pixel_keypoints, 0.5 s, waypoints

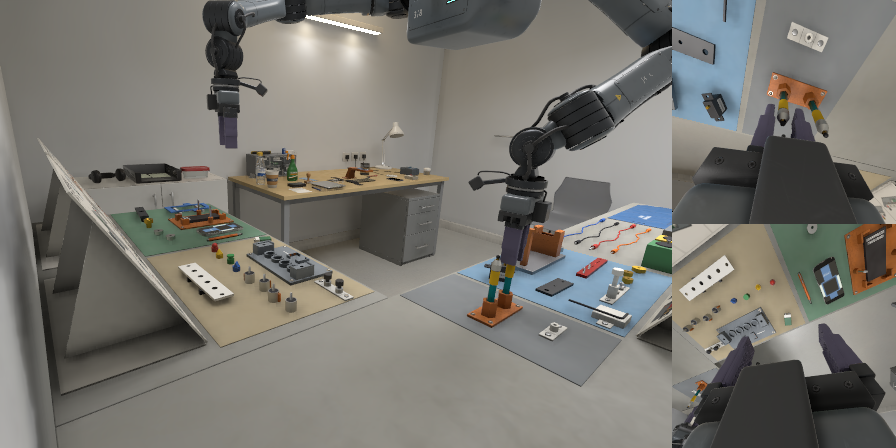R -279 -212 956, -4 96 28, -40 -27 87, 94. L 344 62 723, -5 96 28, -68 17 -72, 27. Base. Camera 360, 4 -96 -28

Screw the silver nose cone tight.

R390303499 L684456501673548513676543487 B500500500
